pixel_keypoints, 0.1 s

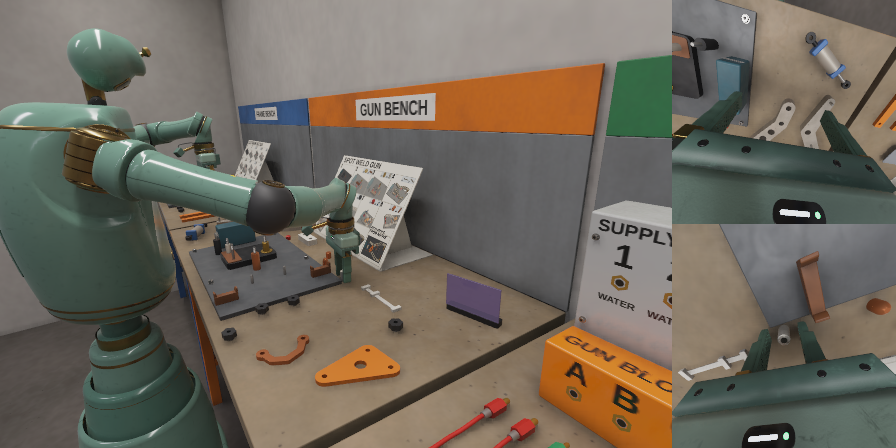R 19 131 966, 6 95 30, -36 -26 89, 38. L -437 -126 1285, 6 95 30, -48 -24 85, 110. Base. Camera 1287, -6 -95 -30

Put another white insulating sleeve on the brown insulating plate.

R504509500508576518505571483 L369393500 B500500500
